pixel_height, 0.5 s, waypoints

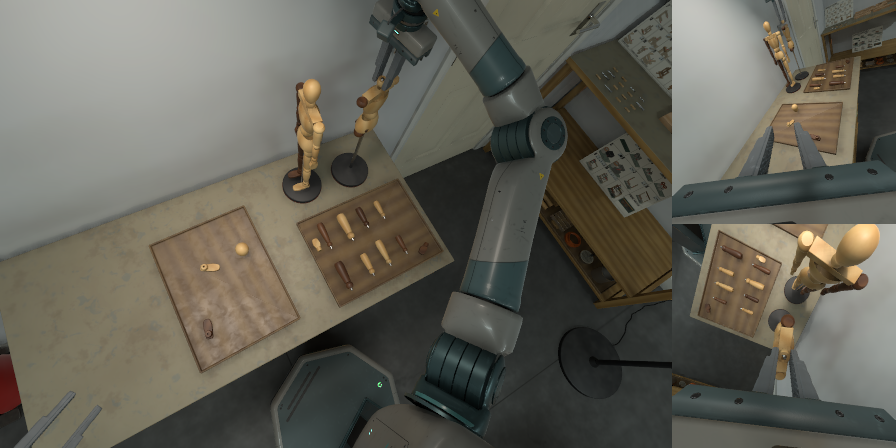R 194 593 589, 0 100 8, -69 -6 72, 20. L -343 703 -94, 35 45 82, 82 28 -50, 38. Base. Camera 1028, 13 93 35, 99 -14 0

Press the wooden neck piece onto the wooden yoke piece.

R381077434499500500480 L079406325 B500500500
